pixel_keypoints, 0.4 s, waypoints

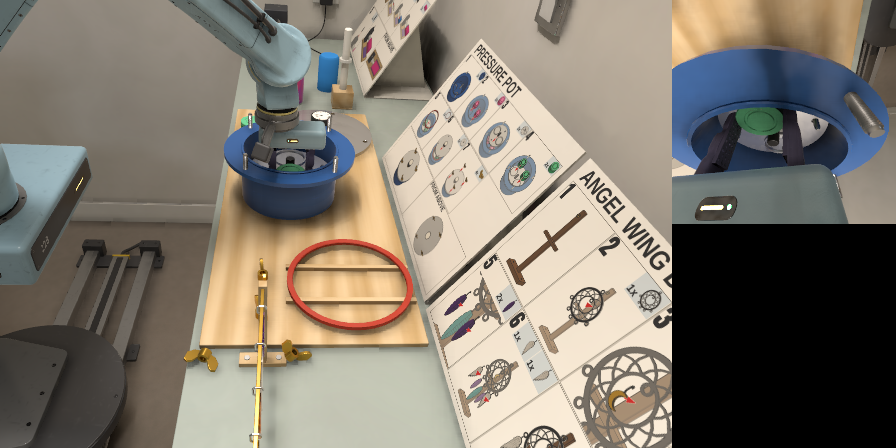R -101 -90 870, -8 79 60, -99 -2 -11, 48. Base. Camera 549, 8 -79 -60

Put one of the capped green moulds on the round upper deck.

R441321501463420501416418500 B500500500
